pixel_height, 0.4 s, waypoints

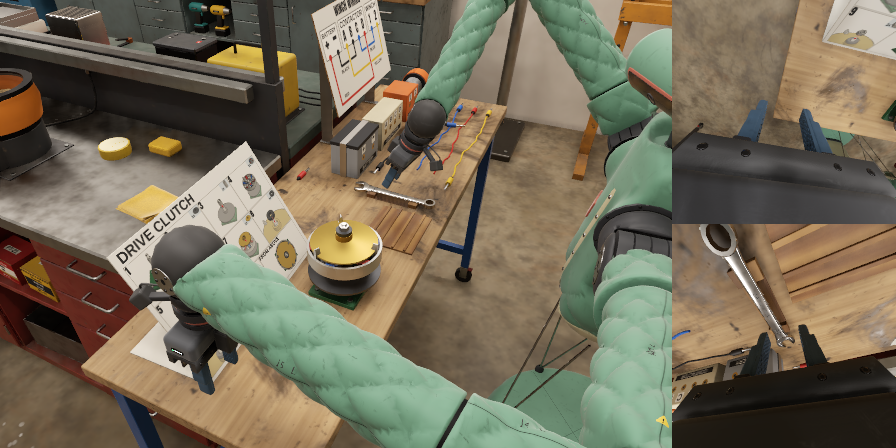R 132 725 1125, -33 92 22, -56 0 -83, 40. L -179 609 448, 0 100 0, 44 0 90, 46. Base. Camera 807, -1 61 79, 100 2 0

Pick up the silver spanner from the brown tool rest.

R393175074502485503500 L218369198 B500500500
